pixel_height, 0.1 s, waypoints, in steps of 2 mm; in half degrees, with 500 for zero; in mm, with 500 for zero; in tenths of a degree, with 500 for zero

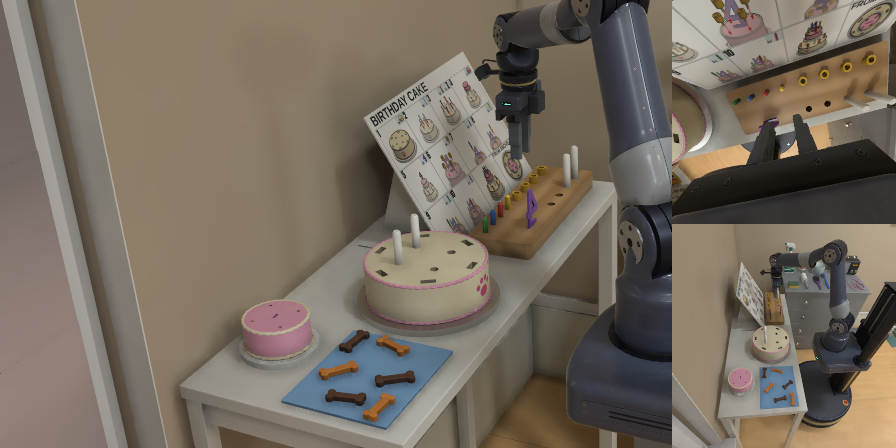R 267 740 1886, -1 100 0, 51 1 86, 28. Base. Camera 1740, -4 41 91, 99 11 0

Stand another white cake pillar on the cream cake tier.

R537144495501499499500 B500500500
